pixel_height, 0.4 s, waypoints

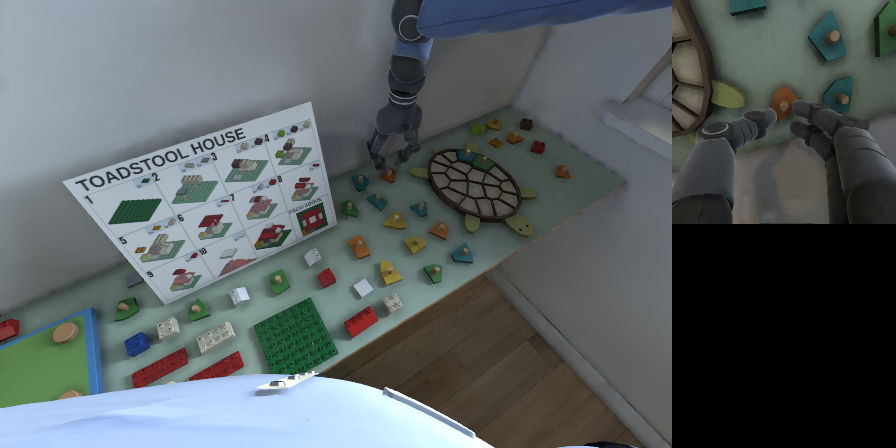R 148 562 605, 0 100 0, -99 0 -13, 19, tips 0 -21 176, 15 20 178, -15 20 178. Base. Camera 612, 0 82 58, 100 0 0

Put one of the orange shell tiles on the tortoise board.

R389166031500500500499t500499500i500500500m500499500
